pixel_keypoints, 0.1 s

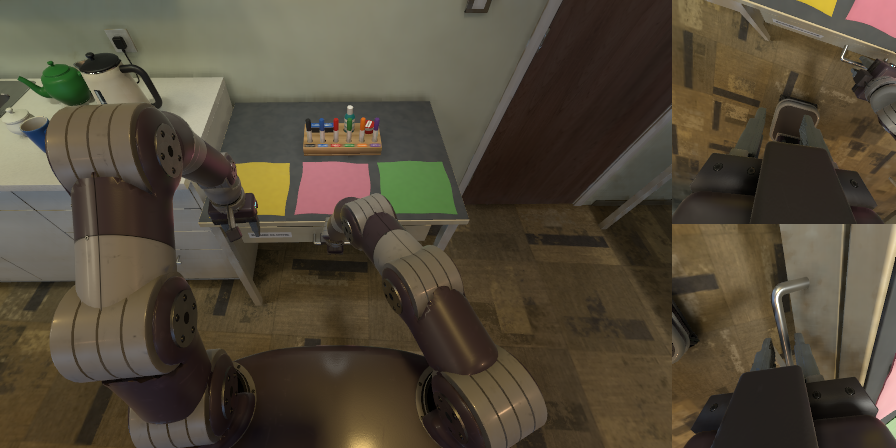R -3 69 1048, 0 24 97, -2 -97 24, 30. L -227 17 757, -1 52 85, 100 -8 6, 50. Base. Head 0 54. Camera 1613, 0 -58 -81

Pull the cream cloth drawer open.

R498518504498539504498518503 L395467500 B500500500
